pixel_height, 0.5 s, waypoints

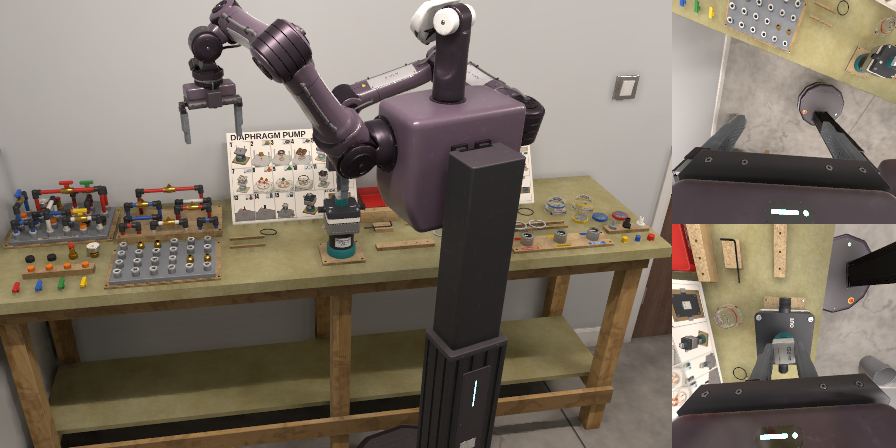R 23 853 1728, 0 100 0, 27 0 -96, 29. L -282 566 1449, 0 100 0, 91 0 41, 110. Base. Camera 1064, 0 49 87, 100 0 0

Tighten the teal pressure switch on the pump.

R341192210501603501521 L212133497 B500500500
